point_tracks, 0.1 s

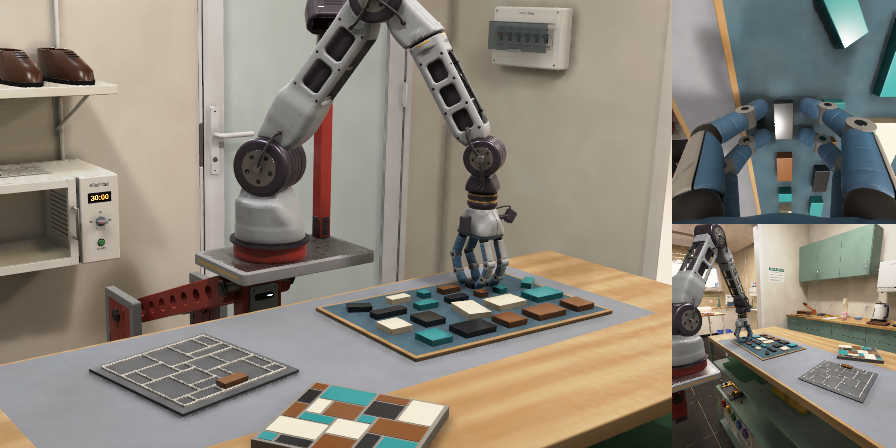R 288 110 1905, -2 97 23, 57 20 -80, 31, tips 18 -23 146, 18 23 146, -18 23 146, -18 -23 146. Camera 570, 2 -97 -23
0: (480.1, 219.8, 1.877)
1: (468.2, 274.2, 1.925)
2: (485.4, 280.4, 1.885)
3: (0.018, -0.023, 0.146)
4: (0.018, 0.023, 0.146)
5: (-0.018, 0.023, 0.146)
6: (-0.018, -0.023, 0.146)

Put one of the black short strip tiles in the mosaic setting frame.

0: (480.1, 219.7, 1.877)
1: (469.2, 274.5, 1.923)
2: (484.3, 279.9, 1.887)
3: (0.018, -0.019, 0.146)
4: (0.018, 0.019, 0.146)
5: (-0.018, 0.019, 0.146)
6: (-0.018, -0.018, 0.146)
